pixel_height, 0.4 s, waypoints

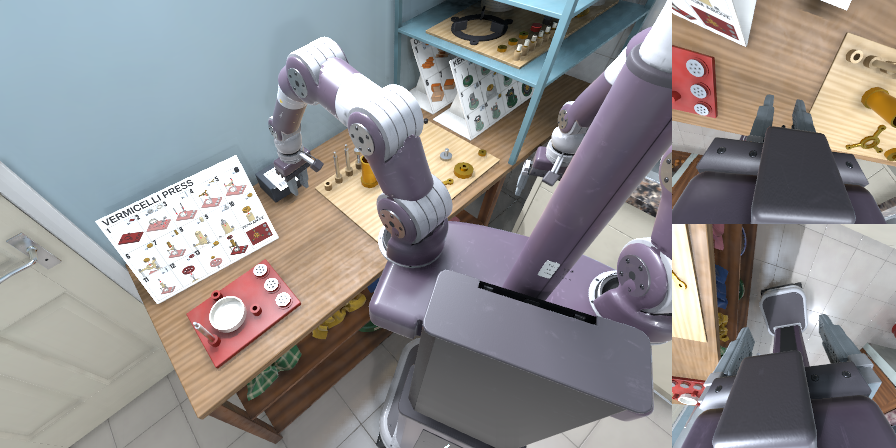R 427 704 585, 0 100 0, 91 0 -42, 94. L -198 750 721, -4 100 2, 72 2 69, 29. Base. Camera 948, -9 79 60, 99 12 0

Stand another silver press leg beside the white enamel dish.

R541193243500500500500 L321158198505504502505 B500500500
